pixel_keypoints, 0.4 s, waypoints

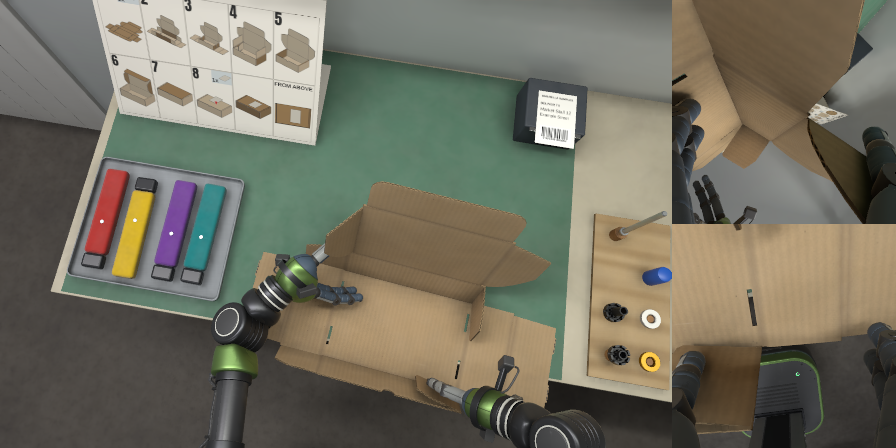R 246 304 912, 2 14 99, 97 25 -6, 126, tips 0 -75 145, 12 74 147, -12 73 147. L 36 72 938, 87 -21 44, 6 -86 -51, 126, tips 0 75 146, 12 -74 147, -12 -74 147. Base. Camera 1760, 1 -26 -97

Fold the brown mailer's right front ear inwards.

R653779502594740502674774502t500499499i500500500m500500500 L460583501522507501516604502t500499500i500497499m500500500 B501500500
